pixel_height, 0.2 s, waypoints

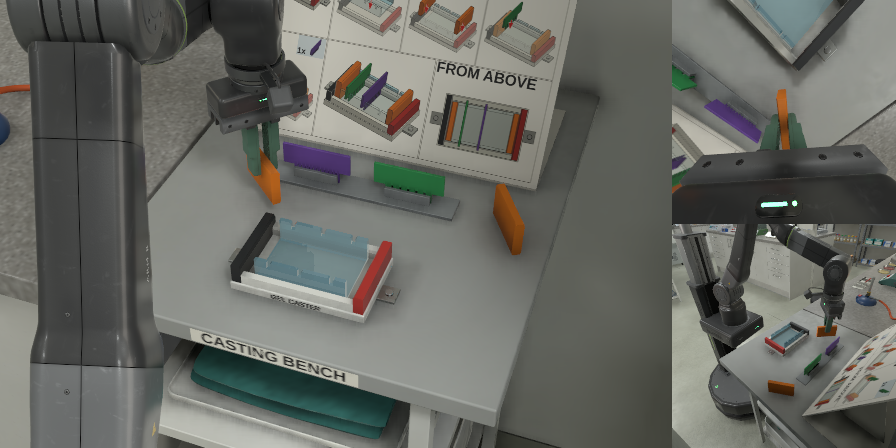R -101 754 996, 0 100 0, -89 0 -46, 11. Camera 815, -1 65 76, 100 1 0

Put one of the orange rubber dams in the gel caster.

R259149092500524500496
